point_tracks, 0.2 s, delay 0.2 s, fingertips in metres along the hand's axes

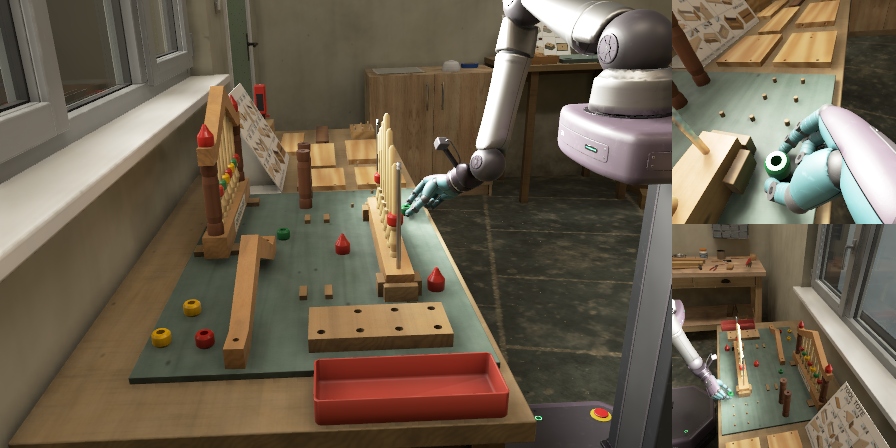R 180 -38 1454, -68 69 24, -2 -35 94, 18, tips 16 23 124, 15 69 125, 7 43 74, -10 40 66, -22 39 59. Base. Camera 510, -3 -94 -35
0: (443.4, 172.9, 1.425)
1: (409.0, 210.1, 1.436)
2: (406.9, 205.1, 1.472)
3 thumb: (0.016, 0.023, 0.124)
4 index: (0.015, 0.069, 0.125)
5 middle: (0.007, 0.043, 0.074)
6 ring: (-0.010, 0.040, 0.066)
7 little: (-0.022, 0.039, 0.059)
base: (0.000, 0.000, 0.000)

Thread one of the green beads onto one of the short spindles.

0: (443.2, 172.9, 1.425)
1: (408.6, 209.5, 1.440)
2: (407.0, 205.5, 1.468)
3 thumb: (0.015, 0.028, 0.124)
4 index: (0.015, 0.062, 0.126)
7 little: (-0.021, 0.039, 0.059)
